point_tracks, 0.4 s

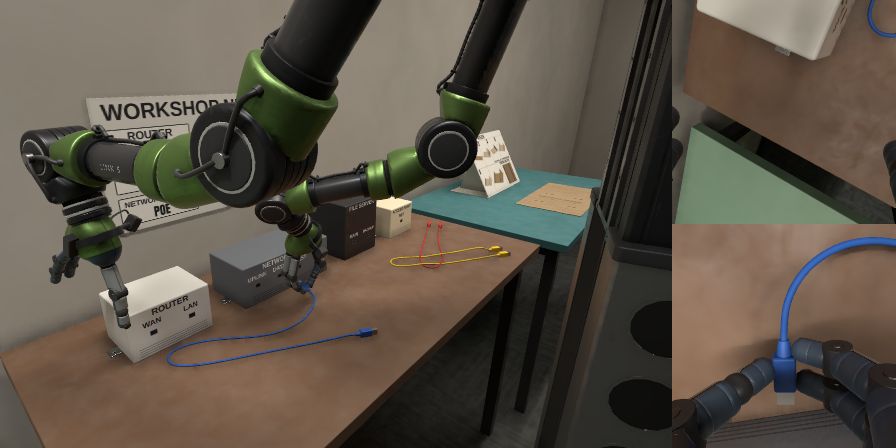R -73 140 936, -1 92 39, -76 25 -60, 10, tips 0 -14 144, 12 14 146, -12 14 146. L -400 117 656, -31 83 47, 84 47 -27, 126, tips 0 75 145, 12 -74 147, -12 -74 147. Base. Camera 514, 0 -94 -35
0: (302.8, 236.4, 0.889)
1: (309.1, 280.7, 0.946)
2: (298.7, 285.1, 0.927)
3: (0.000, -0.014, 0.144)
4: (0.012, 0.014, 0.146)
5: (-0.012, 0.014, 0.146)
10: (93.0, 235.0, 0.600)
11: (122.3, 318.3, 0.636)
12: (62.1, 272.3, 0.676)
13: (0.000, 0.075, 0.145)
14: (0.012, -0.074, 0.147)
15: (-0.012, -0.074, 0.147)
base: (0.000, 0.000, 0.000)

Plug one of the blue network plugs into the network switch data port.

0: (294.4, 233.5, 0.904)
1: (298.9, 277.8, 0.958)
2: (293.0, 281.2, 0.944)
3: (0.000, -0.008, 0.142)
4: (0.012, 0.007, 0.144)
5: (-0.012, 0.008, 0.144)
10: (93.0, 235.0, 0.600)
11: (122.3, 318.2, 0.636)
12: (62.1, 272.3, 0.676)
